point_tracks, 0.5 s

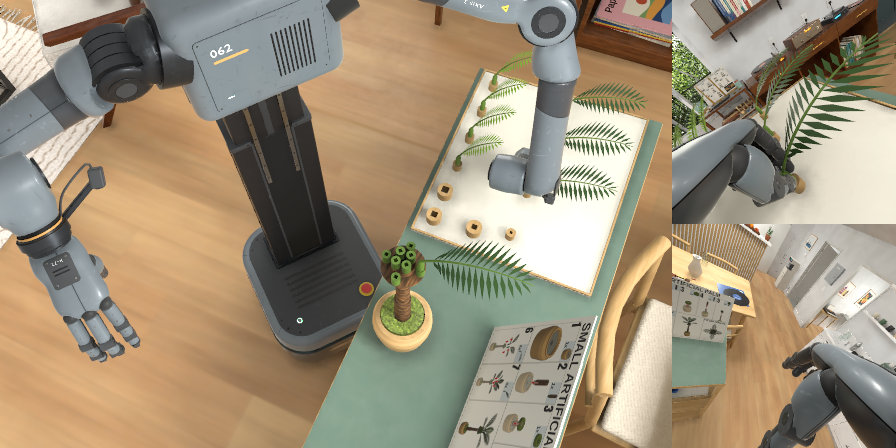R -313 116 934, 8 44 89, 42 80 -43, 96, tips 17 -13 122, 29 106 123, 6 107 125, -18 107 121. L 443 -90 1522, 18 45 88, -50 81 -31, 3, tips 17 -37 123, 24 -56 125, 6 -56 124, -13 -40 65. Base. Camera 1417, -8 -44 -89
0: (74.4, 274.4, 0.827)
1: (100.1, 271.9, 0.959)
2: (123.4, 342.4, 0.909)
3: (0.017, -0.013, 0.122)
4: (0.029, 0.106, 0.123)
5: (0.006, 0.107, 0.125)
6: (-0.018, 0.107, 0.121)
10: (534.0, 155.0, 1.417)
11: (527.4, 187.3, 1.518)
12: (531.5, 179.4, 1.525)
13: (0.017, -0.037, 0.123)
14: (0.024, -0.056, 0.125)
15: (0.006, -0.056, 0.124)
16: (-0.013, -0.040, 0.065)
base: (0.000, 0.000, 0.000)

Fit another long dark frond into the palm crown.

10: (535.9, 148.5, 1.394)
11: (529.3, 181.3, 1.496)
12: (533.0, 174.3, 1.502)
13: (0.018, -0.049, 0.119)
14: (0.024, -0.048, 0.122)
15: (0.006, -0.051, 0.121)
16: (-0.013, -0.040, 0.060)
